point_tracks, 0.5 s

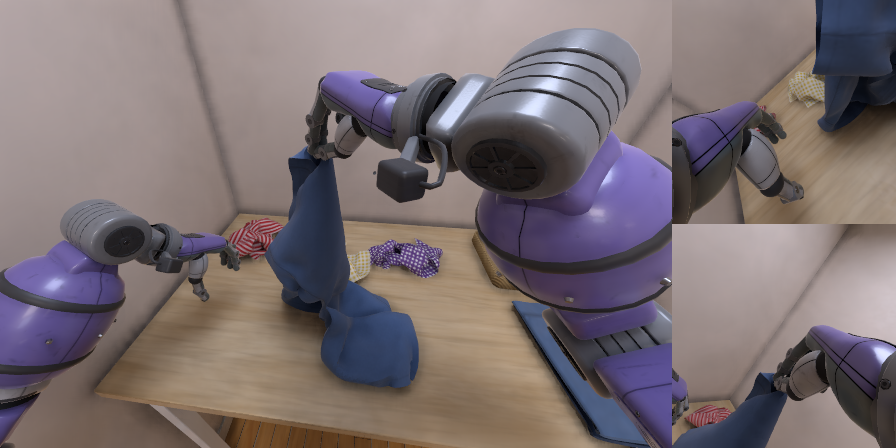R -20 -98 312, -41 26 87, -43 -90 7, 0, tips 18 45 122, 23 50 124, 6 53 125, -10 43 56. L -239 113 493, 0 81 58, -33 55 -77, 70, tips 15 -4 124, 21 -89 126, 4 -90 125, -13 -90 121. Base. Head 6 35. Camera 1341, 0 -81 -58
0: (369.1, 73.7, 0.207)
1: (322.8, 154.6, 0.311)
2: (316.3, 141.1, 0.313)
3: (0.018, 0.045, 0.122)
4: (0.023, 0.050, 0.124)
5: (0.006, 0.053, 0.125)
6: (-0.010, 0.043, 0.056)
10: (199.8, 231.9, 0.423)
11: (202.6, 295.0, 0.458)
12: (233.5, 263.2, 0.527)
13: (0.015, -0.004, 0.124)
14: (0.021, -0.089, 0.126)
15: (0.004, -0.090, 0.125)
16: (-0.013, -0.090, 0.121)
base: (0.000, 0.000, 0.000)
head: (0.100, 0.619)

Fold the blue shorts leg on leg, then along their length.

0: (411.8, 118.5, 0.223)
1: (357.7, 186.4, 0.326)
2: (350.8, 174.0, 0.329)
3: (0.018, 0.060, 0.115)
4: (0.021, 0.043, 0.121)
5: (0.005, 0.043, 0.120)
10: (199.8, 231.9, 0.423)
11: (202.6, 295.1, 0.458)
12: (233.6, 263.2, 0.527)
